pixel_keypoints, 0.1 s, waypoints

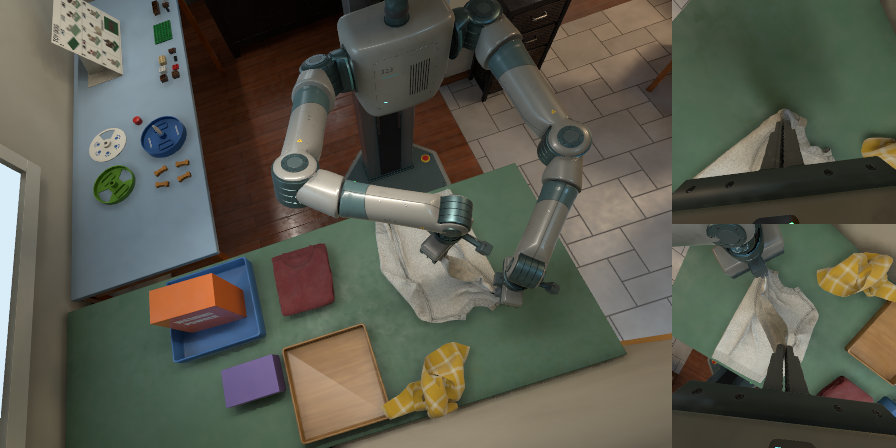R 277 80 981, 16 37 91, -72 68 -15, 5. L 500 210 1132, 16 37 91, -23 91 -33, 2. Base. Camera 1244, -16 -37 -91

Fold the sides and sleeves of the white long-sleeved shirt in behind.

R608521500607537500599549499 L665592514656608513654601511 B500500500
